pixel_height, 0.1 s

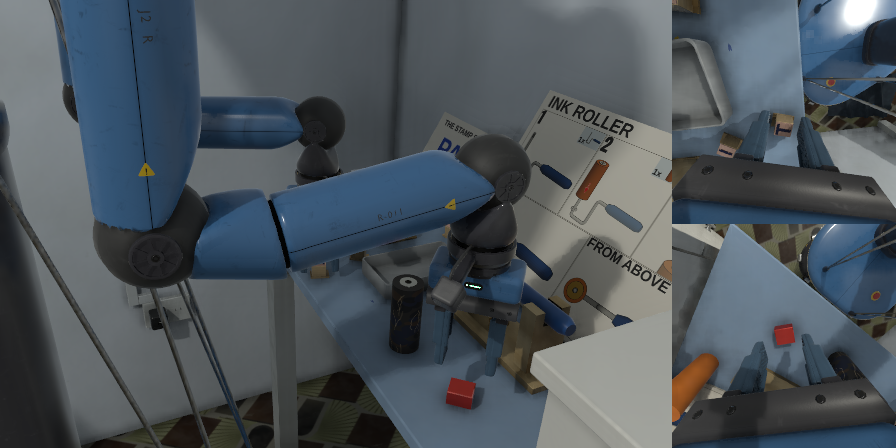R 152 455 562, 0 100 0, -94 0 35, 46. L -22 498 838, 0 100 0, -100 0 -9, 38. Base. Camera 526, 0 46 89, 100 -1 0

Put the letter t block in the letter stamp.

R465354071 L318263025500500500475 B500500500
